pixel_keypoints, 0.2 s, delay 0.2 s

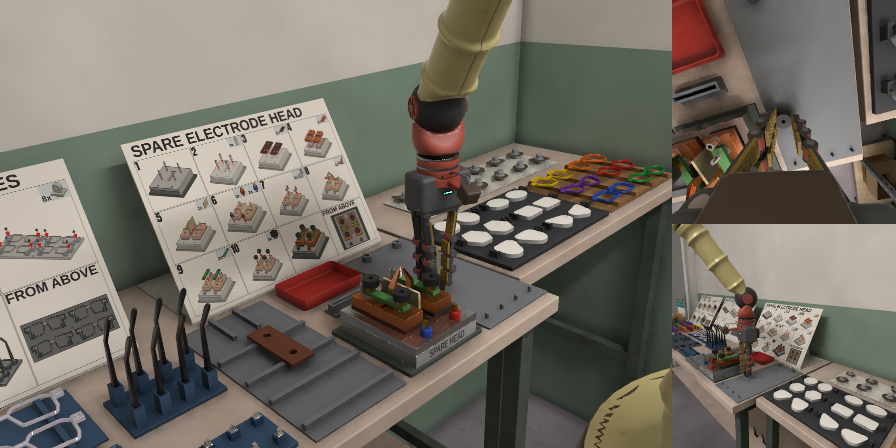R 163 84 1046, 5 92 38, 88 -22 41, 23. Base. Camera 1342, -5 -92 -38

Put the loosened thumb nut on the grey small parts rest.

R600472500585582498613570502 B500500500
